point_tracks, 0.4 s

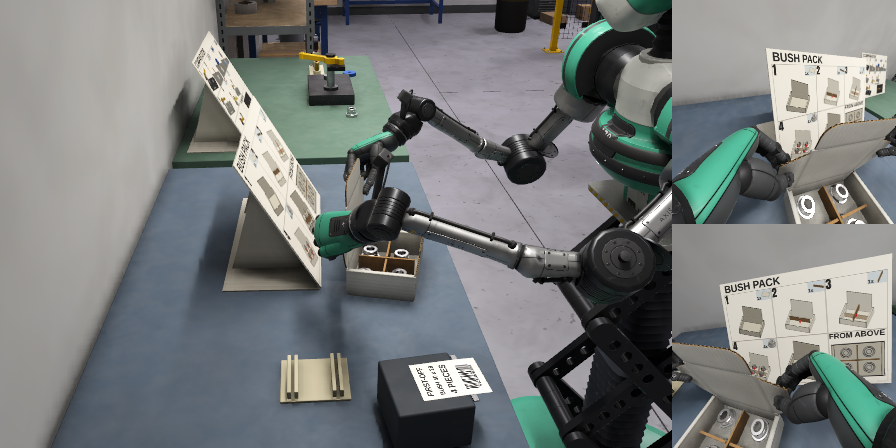R 55 -74 1390, -9 95 -29, -98 -4 20, 0, tips 16 41 124, 24 53 125, 7 54 125, -10 42 56, -22 42 51. L 14 27 1204, 18 30 94, 98 3 -20, 0, tips 15 -40 124, 23 -53 126, 6 -53 125, -11 -43 56, -22 -42 51. Base. Camera 717, -1 -89 -47
0: (366.0, 135.4, 1.425)
1: (366.1, 187.9, 1.388)
2: (356.7, 187.7, 1.392)
3: (0.016, 0.041, 0.124)
4: (0.024, 0.053, 0.125)
5: (0.007, 0.054, 0.125)
6: (-0.010, 0.042, 0.056)
7: (-0.022, 0.042, 0.051)
10: (330.2, 216.9, 1.092)
11: (348.1, 237.9, 1.202)
12: (337.2, 237.4, 1.206)
13: (0.015, -0.040, 0.124)
14: (0.023, -0.053, 0.126)
15: (0.006, -0.053, 0.125)
16: (-0.011, -0.043, 0.056)
17: (-0.022, -0.042, 0.051)
base: (0.000, 0.000, 0.000)

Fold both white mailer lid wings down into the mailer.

0: (350.0, 134.5, 1.430)
1: (356.1, 186.6, 1.393)
2: (346.4, 187.0, 1.395)
3: (0.018, 0.059, 0.117)
4: (0.022, 0.044, 0.121)
5: (0.006, 0.045, 0.121)
6: (-0.011, 0.042, 0.056)
10: (345.9, 217.8, 1.089)
11: (355.3, 238.0, 1.202)
12: (344.3, 238.4, 1.204)
13: (0.017, -0.059, 0.116)
14: (0.021, -0.043, 0.122)
15: (0.005, -0.044, 0.121)
17: (-0.021, -0.041, 0.052)
